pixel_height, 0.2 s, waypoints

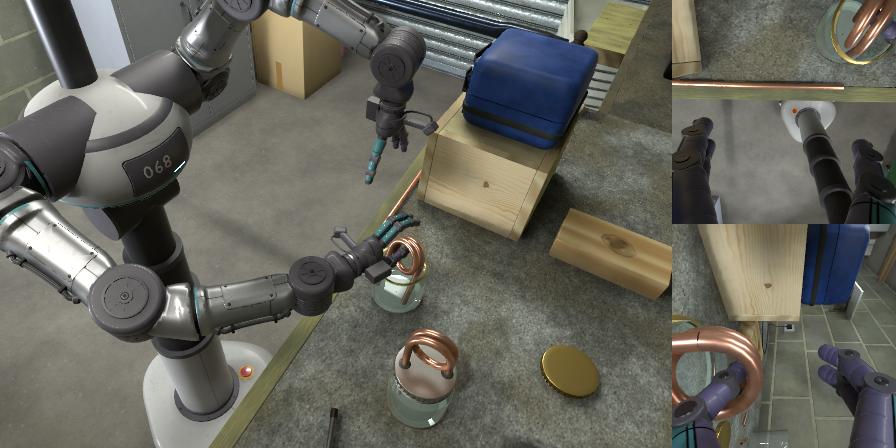R 120 519 477, 82 2 57, -4 -100 8, 45, tips 0 -29 96, 8 27 96, -8 27 97. L 88 468 586, 0 100 0, -55 0 -84, 83, tips 0 50 96, 8 -49 97, -8 -49 97. Camera 652, 2 72 69, 100 -2 0

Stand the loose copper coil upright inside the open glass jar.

R408233135500500500506t500496500i500505500m500505500 L384160184
